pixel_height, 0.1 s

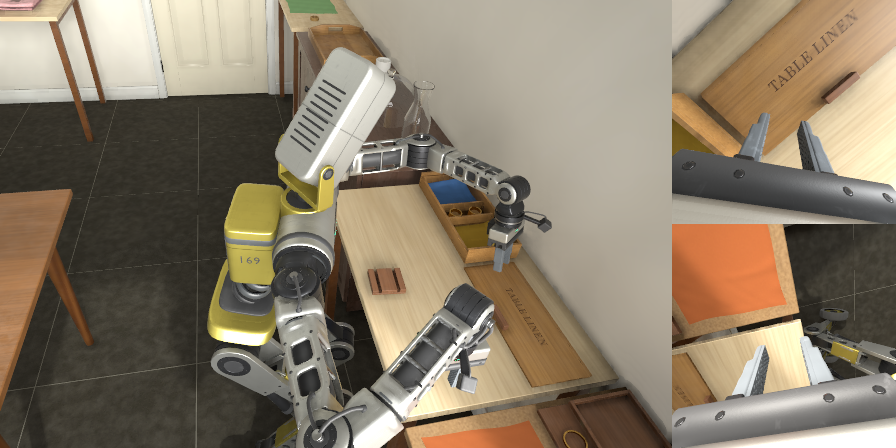R 241 765 463, 0 100 0, -98 0 -21, 40. L 487 841 859, 11 98 -19, -66 -7 -75, 36. Base. Camera 936, 4 65 76, 100 -6 0

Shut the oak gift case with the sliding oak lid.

R439380170 L502269094497518496505 B500500500
